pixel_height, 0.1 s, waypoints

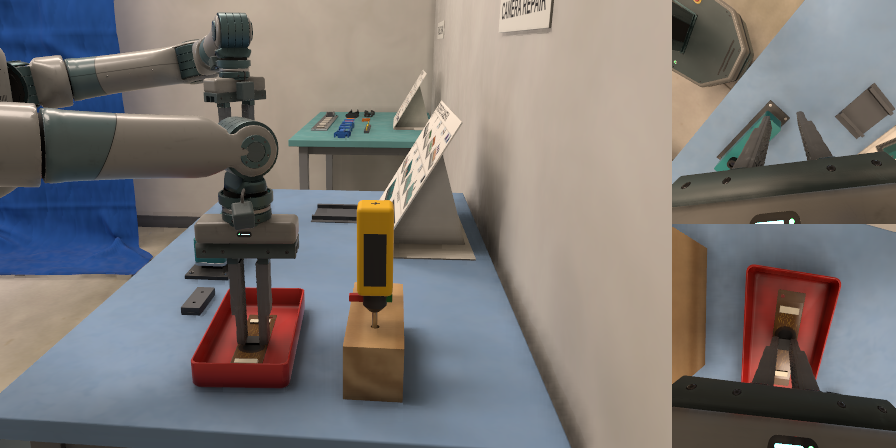R -116 382 727, 0 100 0, -100 0 4, 19. L -212 233 1259, 0 100 0, 69 0 72, 44. Camera 402, 0 30 96, 100 0 0

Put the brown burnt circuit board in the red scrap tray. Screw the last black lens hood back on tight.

R252331021500500500515 L238155168500498500500
